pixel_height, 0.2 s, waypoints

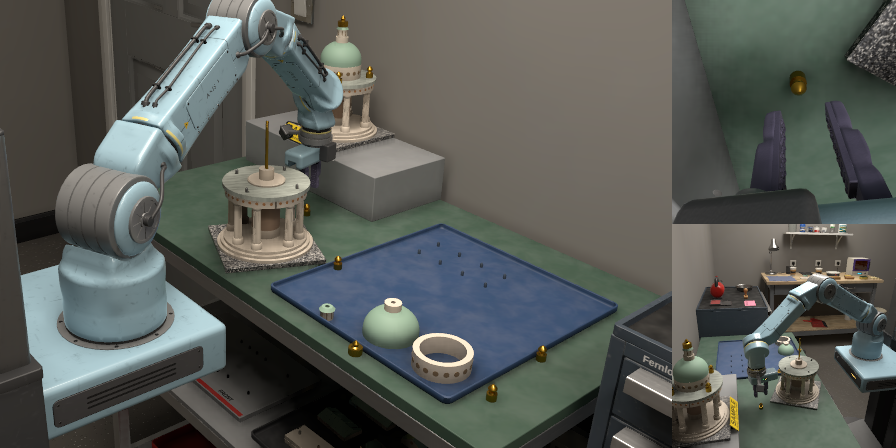R -15 657 1642, -1 100 1, -56 0 -83, 28. Camera 729, 2 42 91, 100 -5 0

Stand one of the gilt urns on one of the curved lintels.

R312188056500500500500
